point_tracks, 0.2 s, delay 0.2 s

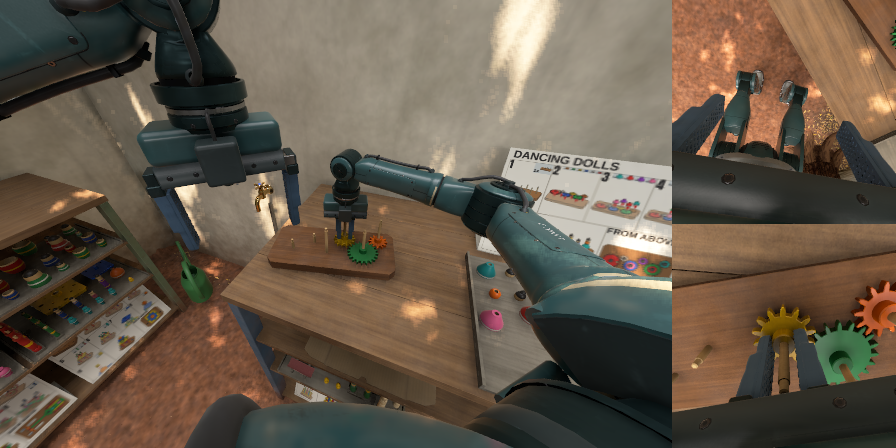R 25 29 643, 0 78 62, 100 4 -5, 21. L -112 1 278, 0 78 62, 92 -24 30, 110. Base. Camera 485, 0 -78 -62
0: (344.8, 197.2, 0.568)
1: (336.6, 232.7, 0.644)
2: (350.8, 233.3, 0.642)
10: (211.7, 120.5, 0.203)
11: (295.9, 212.1, 0.297)
12: (185.8, 237.5, 0.258)
base: (0.000, 0.000, 0.000)

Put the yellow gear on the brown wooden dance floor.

0: (344.8, 199.5, 0.573)
1: (337.6, 234.6, 0.648)
2: (349.7, 235.1, 0.647)
10: (211.6, 120.5, 0.203)
11: (295.8, 212.0, 0.298)
12: (185.8, 237.5, 0.258)
